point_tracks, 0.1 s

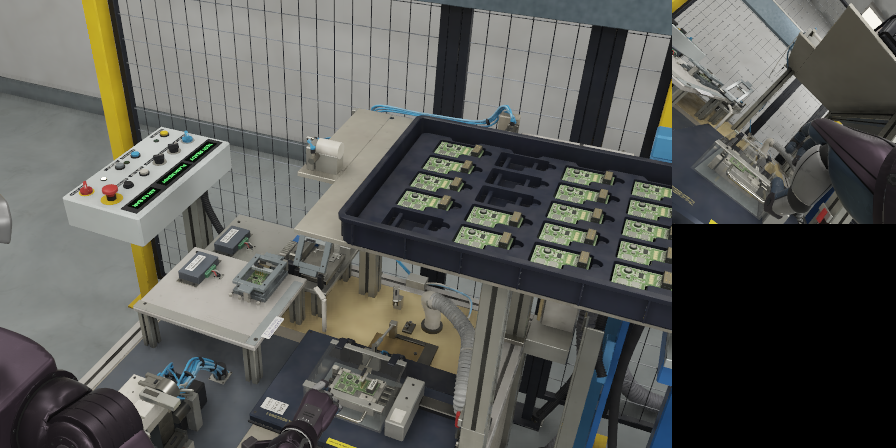R -24 341 1361, 28 28 92, 31 -93 19, 22, tips 13 16 91, 13 63 92, 6 36 62, -8 34 55, -18 33 50. Camera 1212, 0 -82 -57
0: (300.9, 404.6, 1.251)
1: (318.2, 419.1, 1.357)
2: (325.3, 397.0, 1.365)
3: (0.013, 0.016, 0.091)
4: (0.013, 0.063, 0.092)
5: (0.006, 0.036, 0.062)
6: (-0.008, 0.034, 0.055)
7: (-0.018, 0.033, 0.050)

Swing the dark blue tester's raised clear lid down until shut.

0: (297.2, 403.1, 1.233)
1: (314.7, 418.7, 1.339)
2: (322.4, 394.5, 1.347)
3: (0.013, 0.013, 0.091)
4: (0.013, 0.065, 0.092)
